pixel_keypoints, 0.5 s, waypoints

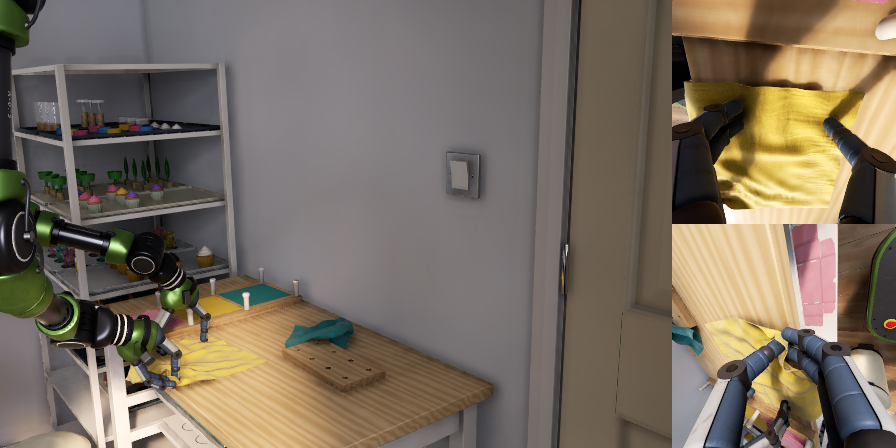R -333 309 1342, 41 75 52, -75 60 -28, 0, tips 0 -6 147, 12 6 147, -12 5 149. L -356 274 1544, 2 98 20, 78 -14 61, 89, tips 0 53 145, 12 -53 147, -12 -53 147. Base. Camera 1383, -3 -98 -21

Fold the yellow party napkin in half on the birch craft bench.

R302668500t500513494i500493497m500488495 L350599506375663507330682504t500502500i500502500m500500500
